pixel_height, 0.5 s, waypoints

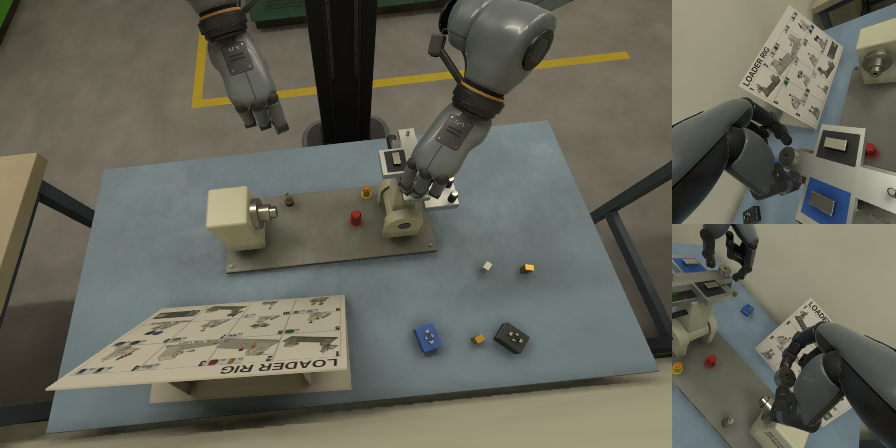R -132 431 374, 0 100 0, 35 0 -94, 10, tips 17 28 108, 25 63 109, 6 45 64, -14 43 56. L 116 474 279, 1 100 1, 61 -1 79, 21, tips 17 -21 123, 26 -72 125, 6 -44 75, -13 -40 66. Base. Camera 752, -5 92 40, 100 5 0

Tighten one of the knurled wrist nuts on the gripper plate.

R270122320501500500490t501504499i499495498m500500500r500500500 L421178278498389501502t500501500i499500500m500500500r500500499 B500500499
